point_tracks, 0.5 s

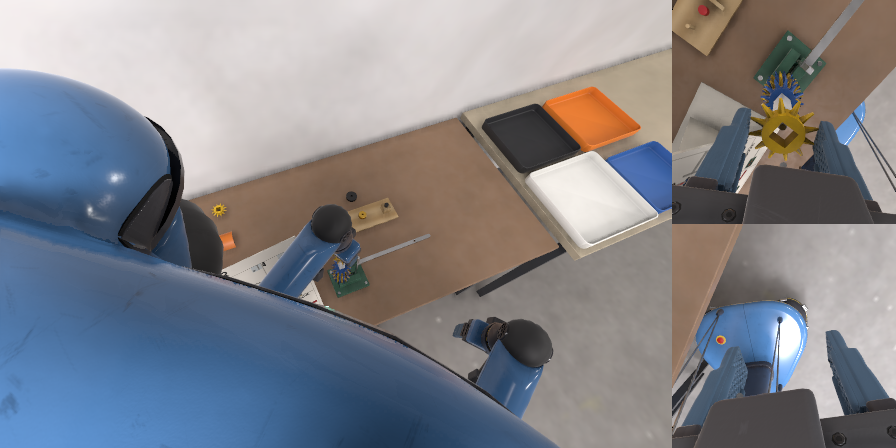R 329 276 701, 6 35 94, 88 42 -21, 70. L 15 76 757, 10 34 94, 75 59 -30, 56. Base. Camera 1747, 0 -45 -89
0: (495.6, 340.0, 0.589)
1: (454.8, 329.5, 0.711)
2: (491.7, 348.4, 0.692)
10: (336.3, 239.2, 0.645)
11: (352.3, 261.7, 0.746)
12: (330.0, 243.6, 0.768)
base: (0.000, 0.000, 0.000)

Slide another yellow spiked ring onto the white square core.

10: (338.7, 242.0, 0.678)
11: (351.0, 264.8, 0.778)
12: (331.1, 248.7, 0.798)
